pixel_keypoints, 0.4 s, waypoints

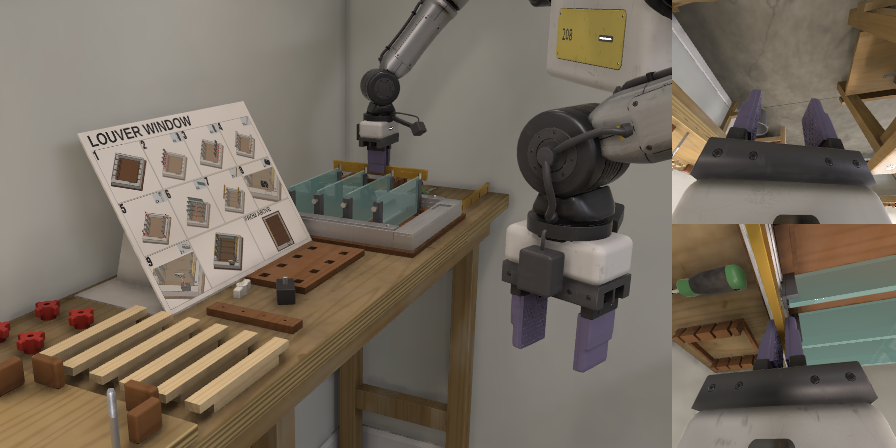R 94 -125 1674, 0 96 28, -47 25 -85, 8. L 199 105 683, 0 96 27, 66 20 -73, 52. Base. Camera 453, 0 -96 -28

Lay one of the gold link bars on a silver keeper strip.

R541334500543414499539417502 L731479500 B500500500
